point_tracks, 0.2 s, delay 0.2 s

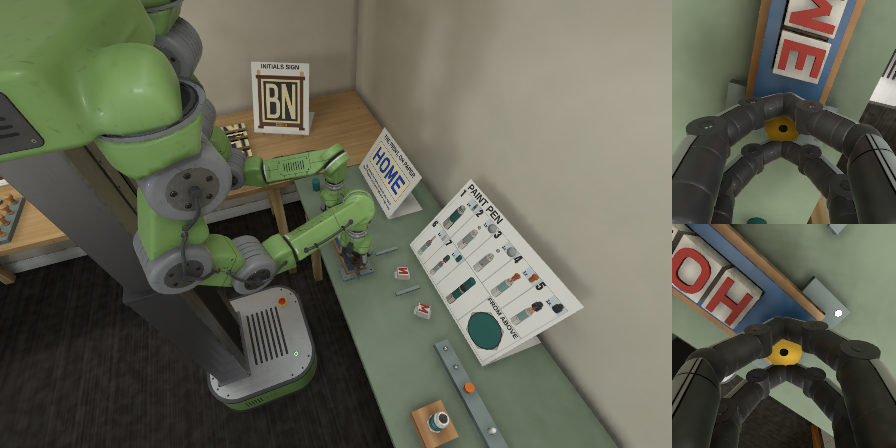R 61 113 1016, 2 62 78, 88 36 -30, 0, tips 19 -3 147, 18 3 146, -18 4 146, -18 -2 146. L -2 -29 1133, 1 62 78, -85 42 -32, 0, tips 19 3 146, 18 -3 146, -18 -5 146, -18 1 145. Base. Camera 920, -1 -63 -78
0: (355.7, 236.3, 0.923)
1: (351.5, 257.6, 1.019)
2: (357.2, 260.1, 1.013)
3: (0.019, -0.003, 0.147)
4: (0.018, 0.003, 0.146)
5: (-0.018, 0.004, 0.146)
6: (-0.018, -0.002, 0.146)
10: (333.9, 190.7, 1.040)
11: (331.9, 215.9, 1.130)
12: (336.7, 213.5, 1.136)
13: (0.019, 0.003, 0.146)
14: (0.018, -0.003, 0.146)
15: (-0.018, -0.005, 0.146)
16: (-0.018, 0.001, 0.145)
base: (0.000, 0.000, 0.000)

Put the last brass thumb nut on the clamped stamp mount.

0: (356.0, 236.5, 0.924)
1: (351.6, 258.1, 1.020)
2: (357.7, 260.0, 1.016)
3: (0.018, 0.000, 0.144)
4: (0.018, -0.003, 0.144)
5: (-0.018, -0.001, 0.144)
6: (-0.018, 0.002, 0.144)
10: (333.4, 191.4, 1.045)
11: (331.9, 216.7, 1.135)
12: (336.6, 214.2, 1.142)
13: (0.018, -0.003, 0.143)
14: (0.018, 0.004, 0.143)
15: (-0.018, 0.002, 0.143)
16: (-0.018, -0.005, 0.143)
